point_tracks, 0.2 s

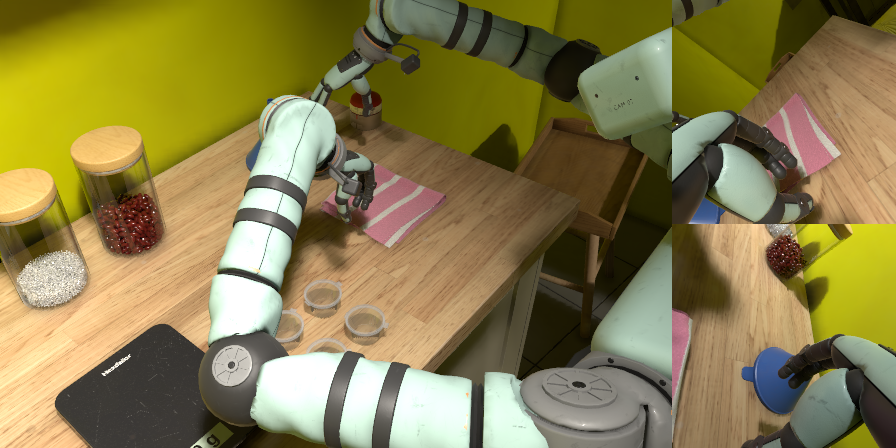R 14 -184 1092, 6 67 74, -98 16 -6, 60, tips 13 3 104, 18 75 105, 3 76 105. L 26 -21 919, 4 77 64, -57 54 -62, 24, tips 13 -21 104, 18 -58 105, 3 -58 105. Camera 666, -4 -77 -64
0: (339.3, 52.0, 1.003)
1: (366.8, 110.0, 1.094)
2: (320.0, 117.3, 1.089)
3: (0.013, 0.003, 0.104)
4: (0.018, 0.075, 0.105)
5: (0.003, 0.076, 0.105)
10: (352.0, 135.9, 0.842)
11: (344.9, 216.4, 0.906)
12: (362.1, 200.1, 0.933)
13: (0.013, -0.021, 0.104)
14: (0.018, -0.058, 0.105)
15: (0.003, -0.058, 0.105)

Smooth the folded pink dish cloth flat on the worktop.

0: (334.8, 60.4, 0.983)
1: (361.4, 118.5, 1.076)
2: (315.6, 129.7, 1.062)
10: (357.4, 138.2, 0.850)
11: (350.0, 218.0, 0.913)
12: (367.1, 201.8, 0.940)
